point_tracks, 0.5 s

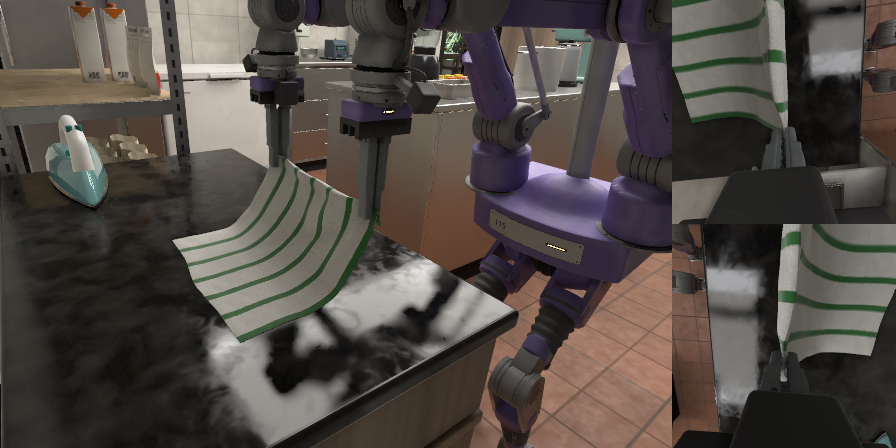R -101 -114 745, -4 91 42, -82 20 -53, 6. L 44 -21 557, -4 91 41, 83 -20 53, 3. Camera 1140, 4 -91 -42
0: (276.4, 86.8, 0.695)
1: (284.1, 157.3, 0.752)
2: (270.6, 159.1, 0.738)
10: (375.8, 114.3, 0.508)
11: (374.9, 205.8, 0.563)
12: (361.4, 208.9, 0.551)

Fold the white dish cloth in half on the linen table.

0: (288.7, 61.0, 0.694)
1: (295.0, 133.5, 0.751)
2: (282.6, 134.8, 0.738)
10: (393.1, 79.7, 0.506)
11: (391.4, 174.7, 0.562)
12: (377.6, 177.5, 0.549)
